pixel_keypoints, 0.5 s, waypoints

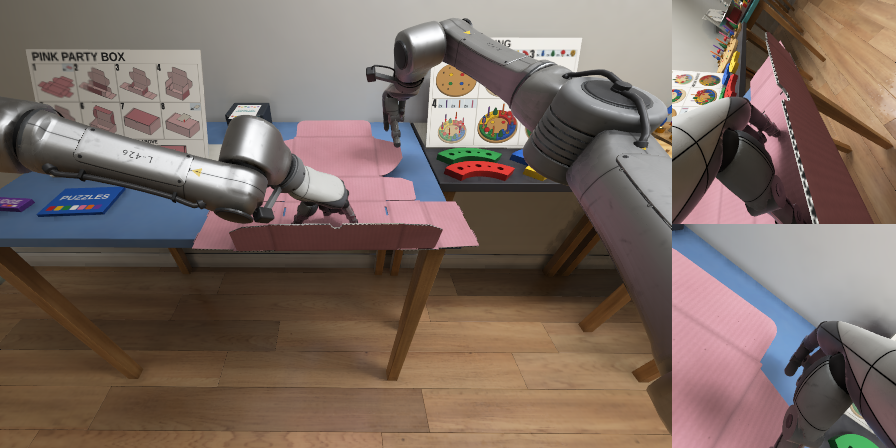R 138 -240 755, 0 78 62, 0 -62 78, 76, tips 6 -30 124, 17 79 124, 7 47 80, -11 43 71. L -22 -1 589, -5 51 86, -98 12 -13, 74, tips 9 10 133, 16 -112 134, 6 -47 80, -11 -44 72. Base. Head 0 41. Camera 1205, 0 -75 -66

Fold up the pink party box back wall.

R557290500554373504548355496t499497499m500500500r501500500 L490449509467506508509498507t500500500i501501500m500500500r500500500 B500500500
